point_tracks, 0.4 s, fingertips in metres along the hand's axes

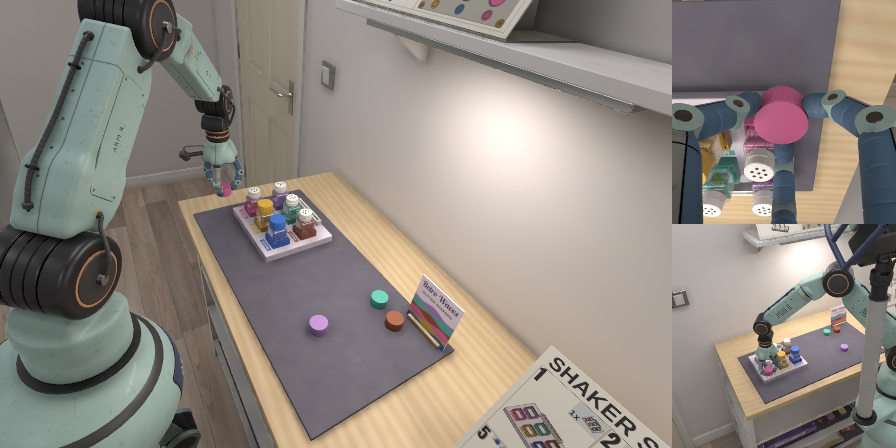R -325 -107 1028, -10 79 60, -3 -60 80, 36, tips 0 -28 146, 21 12 146, -22 13 146. Base. Camera 685, 10 -79 -60
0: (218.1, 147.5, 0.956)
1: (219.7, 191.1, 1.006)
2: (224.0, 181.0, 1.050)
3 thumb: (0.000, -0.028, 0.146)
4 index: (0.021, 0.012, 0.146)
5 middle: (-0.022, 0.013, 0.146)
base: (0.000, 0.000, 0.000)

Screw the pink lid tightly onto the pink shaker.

0: (223.8, 144.7, 0.955)
1: (230.5, 186.7, 1.015)
2: (224.0, 180.2, 1.039)
3 thumb: (0.000, -0.012, 0.140)
4 index: (0.003, 0.001, 0.136)
5 middle: (-0.003, 0.001, 0.136)
